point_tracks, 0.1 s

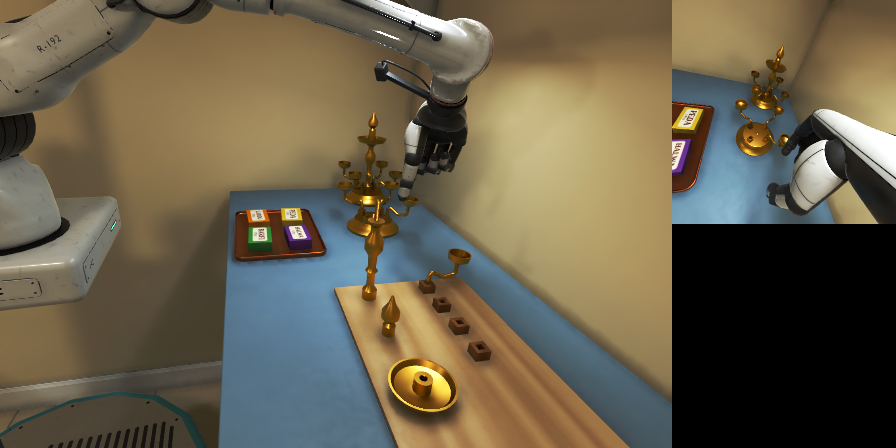R 149 -79 788, -23 89 40, 31 -33 89, 35, tips 21 27 176, 21 106 178, 9 62 105, -14 57 94, -31 55 85. Base. Camera 392, 5 -92 -39
0: (424.9, 128.7, 0.739)
1: (404.2, 188.5, 0.763)
2: (408.0, 182.2, 0.812)
3: (0.021, 0.027, 0.176)
4: (0.021, 0.106, 0.178)
5: (0.009, 0.062, 0.105)
6: (-0.014, 0.057, 0.094)
7: (-0.031, 0.055, 0.085)
base: (0.000, 0.000, 0.000)

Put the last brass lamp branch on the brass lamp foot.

0: (442.8, 133.1, 0.703)
1: (416.7, 194.1, 0.732)
2: (423.9, 188.1, 0.779)
7: (-0.030, 0.055, 0.085)
